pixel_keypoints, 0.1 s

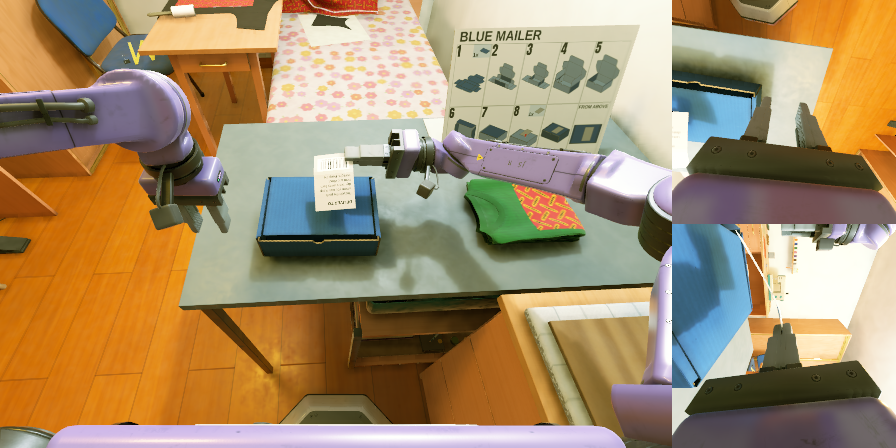R 28 -133 596, -100 1 -1, 0 -40 -92, 0. L -205 -3 501, 0 57 82, -100 -1 0, 36. Base. Head 0 55. Camera 571, 0 -57 -82

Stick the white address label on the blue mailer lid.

R568414543509417538509412548 L397394541400474533433475533 B500500500
